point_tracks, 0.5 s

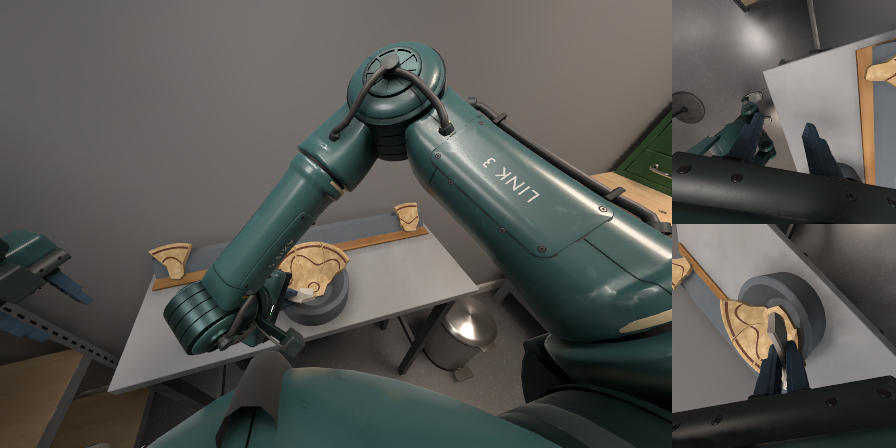R -93 145 445, 25 21 95, -32 94 -13, 7. L -406 133 329, 1 74 67, 25 -65 72, 47. Base. Head -15 42. Camera 531, 0 -74 -67
0: (252.3, 303.7, 0.331)
1: (290.6, 289.3, 0.446)
2: (285.9, 302.8, 0.443)
10: (-31.6, 262.9, 0.249)
11: (82.7, 293.8, 0.353)
12: (31.1, 336.6, 0.305)
base: (0.000, 0.000, 0.000)
head: (-0.264, 0.734)

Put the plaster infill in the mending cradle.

0: (257.6, 309.0, 0.342)
1: (291.8, 294.6, 0.458)
2: (288.4, 304.3, 0.455)
10: (-31.6, 263.0, 0.249)
11: (82.7, 293.8, 0.353)
12: (31.1, 336.6, 0.305)
head: (-0.263, 0.732)
